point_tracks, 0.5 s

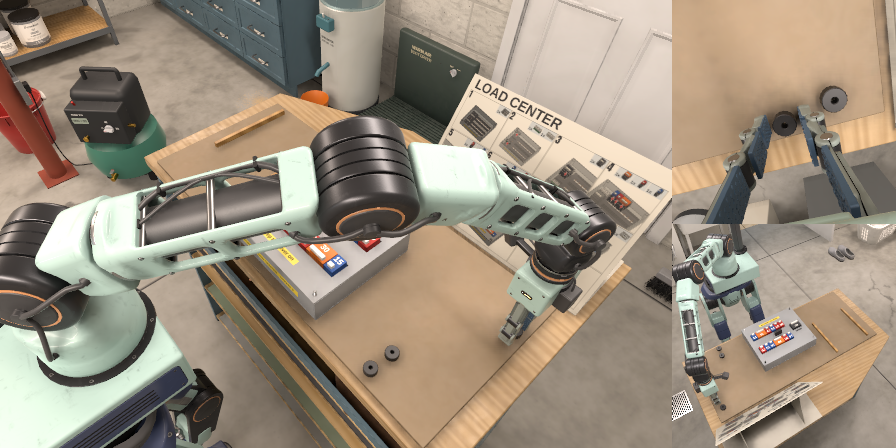R 322 184 818, 0 66 75, 77 -48 42, 35. Base. Camera 774, -1 -66 -75
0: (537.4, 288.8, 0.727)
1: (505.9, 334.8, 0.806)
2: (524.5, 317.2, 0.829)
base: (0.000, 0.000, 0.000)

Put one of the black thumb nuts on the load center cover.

0: (537.7, 289.7, 0.729)
1: (510.0, 331.7, 0.812)
2: (521.0, 321.3, 0.826)
